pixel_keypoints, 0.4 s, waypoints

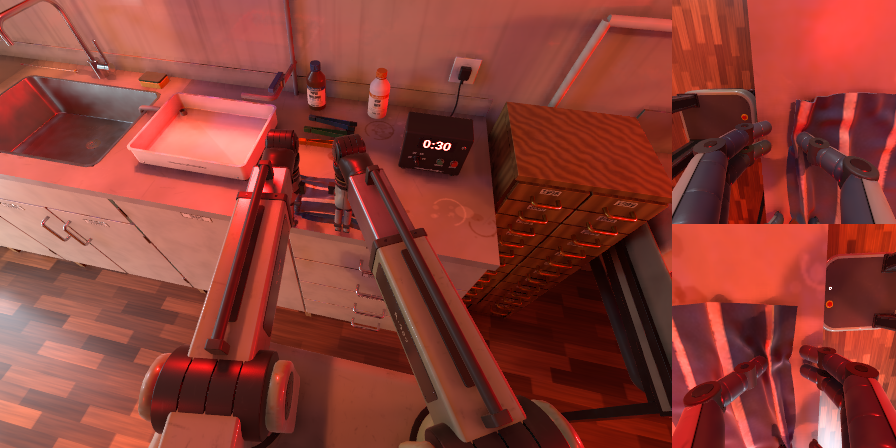R 26 -13 858, -1 59 80, -21 79 -58, 34, tips 0 -27 145, 12 25 147, -12 25 147. L -117 -28 865, 0 59 80, 28 -77 57, 26, tips 0 22 145, 12 -21 147, -12 -21 147. Camera 1615, 0 -57 -82

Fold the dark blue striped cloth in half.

R511440481511473486506499479t500499500i500502500m500501500 L451427476459464482453485475t500500500i500500500m500500500
